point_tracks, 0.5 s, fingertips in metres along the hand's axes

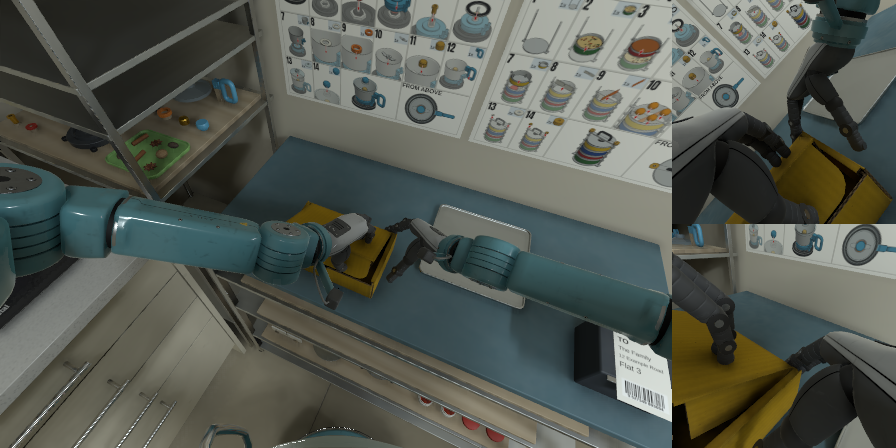R 116 59 668, -59 46 67, 9 -78 61, 96, tips 15 -12 123, 21 105 124, 4 106 125. L 36 52 617, 17 43 88, -63 74 -24, 57, tips 16 -9 125, 21 -82 125, 4 -81 125. Base. Head 0 52. Camera 620, 0 -62 -79
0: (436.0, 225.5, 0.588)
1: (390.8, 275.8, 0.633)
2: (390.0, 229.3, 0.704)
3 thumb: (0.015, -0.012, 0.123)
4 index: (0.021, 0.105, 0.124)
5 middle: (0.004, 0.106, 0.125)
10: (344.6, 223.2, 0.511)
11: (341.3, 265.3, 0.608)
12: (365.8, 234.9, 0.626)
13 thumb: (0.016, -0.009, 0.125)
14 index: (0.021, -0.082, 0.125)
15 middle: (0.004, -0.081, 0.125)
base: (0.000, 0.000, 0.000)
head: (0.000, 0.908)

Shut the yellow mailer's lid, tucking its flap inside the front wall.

0: (435.5, 226.2, 0.588)
1: (390.5, 276.6, 0.632)
2: (389.5, 230.1, 0.704)
4 index: (0.021, 0.104, 0.125)
5 middle: (0.004, 0.107, 0.125)
10: (351.7, 218.1, 0.524)
11: (341.3, 265.6, 0.609)
12: (361.7, 243.8, 0.635)
13 thumb: (0.016, -0.017, 0.125)
14 index: (0.021, -0.078, 0.125)
15 middle: (0.004, -0.080, 0.125)
head: (0.002, 0.908)
